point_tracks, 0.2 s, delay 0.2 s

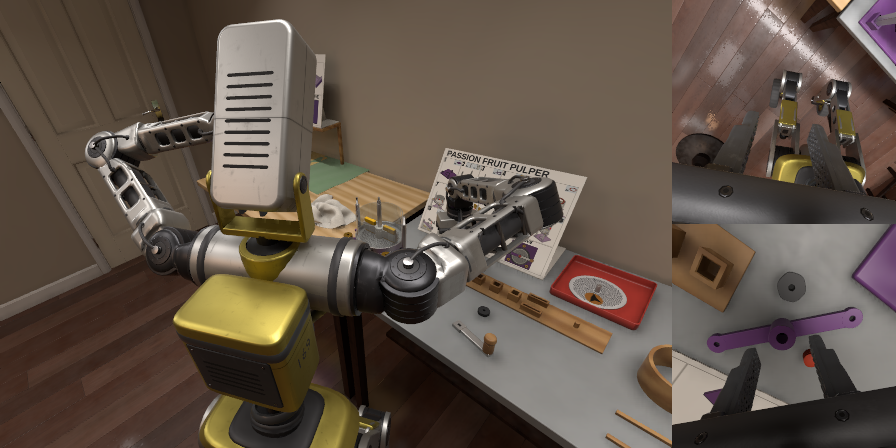R 358 75 1009, 10 84 54, -100 7 7, 48. L -200 -35 802, 10 84 54, 93 11 -35, 48. Base. Camera 704, -10 -84 -54
0: (457.5, 213.9, 0.944)
1: (465.0, 247.0, 1.006)
2: (442.1, 248.5, 1.011)
10: (238.8, 161.4, 0.737)
11: (263.7, 209.7, 0.790)
12: (239.7, 207.0, 0.813)
base: (0.000, 0.000, 0.000)

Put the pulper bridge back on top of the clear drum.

0: (457.9, 215.3, 0.947)
1: (465.6, 248.5, 1.008)
2: (442.6, 249.6, 1.014)
10: (238.8, 161.4, 0.737)
11: (263.6, 209.7, 0.790)
12: (239.6, 207.0, 0.813)
